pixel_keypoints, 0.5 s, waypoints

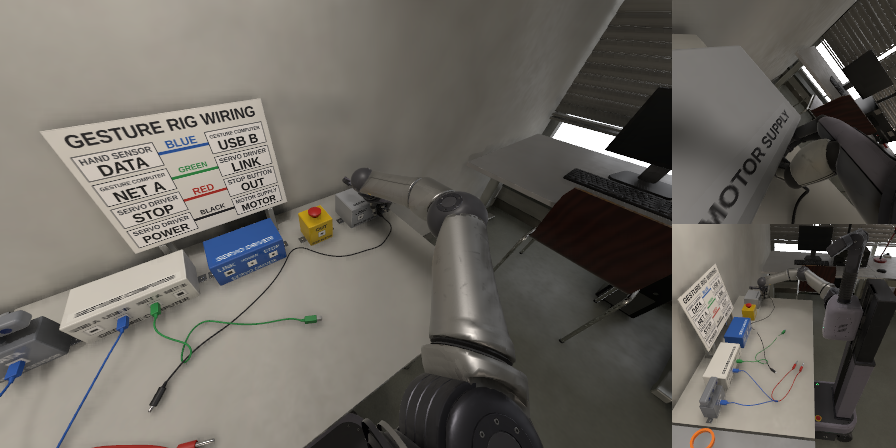R 148 -40 790, -2 69 72, 86 -36 37, 9, tips 12 28 104, 19 50 106, 7 50 105, -9 36 47. Base. Camera 559, 0 -72 -69

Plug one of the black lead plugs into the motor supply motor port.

R546439498535485493546477503t500491500i500512499m500511500r500499504
